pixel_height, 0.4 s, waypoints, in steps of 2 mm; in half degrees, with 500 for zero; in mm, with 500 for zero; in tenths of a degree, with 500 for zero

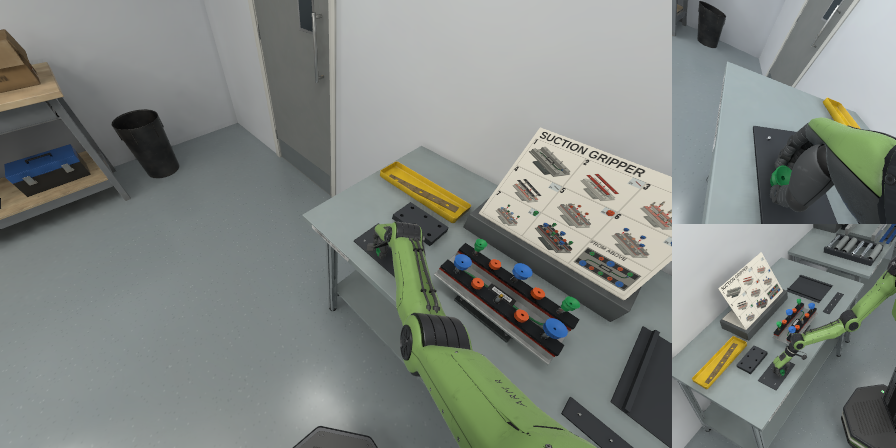R 142 716 529, 0 100 0, -10 0 99, 19, tips 15 28 124, 24 62 125, 6 63 126, -10 40 63. Base. Camera 1598, 0 74 67, 100 0 0

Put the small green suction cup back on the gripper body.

R380248445500500500484t501510498i499494499m501493497r500500496 B500500500
